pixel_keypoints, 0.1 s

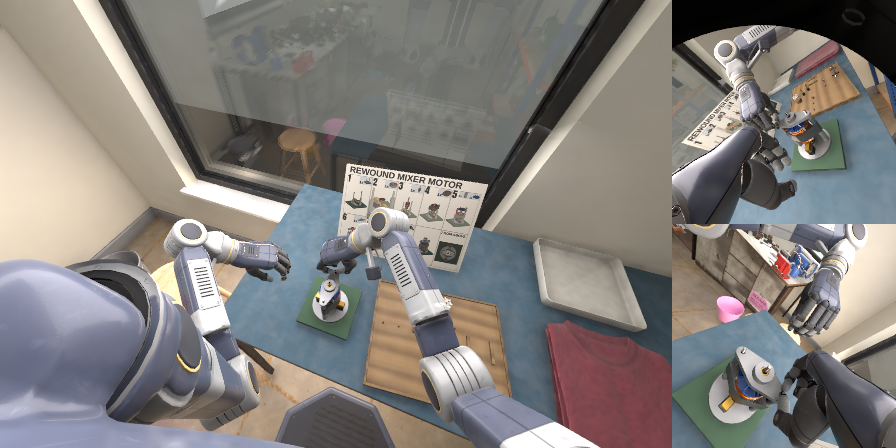R -1 134 704, 0 63 77, -100 -8 6, 0, tips 17 36 105, 19 57 108, 6 45 72, -10 41 64, -22 40 57. L -159 140 674, 20 59 78, -97 23 7, 19, tips 15 -30 125, 21 -64 125, 4 -65 126, -12 -65 122, -28 -67 109. Base. Camera 764, 0 -63 -77

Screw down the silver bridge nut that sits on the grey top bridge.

R499534501504572500494570501t502497500i499504500m500500499r500500500l500500499 L419543500t500500500i500500500m500500501r500500500l500500500 B500500500
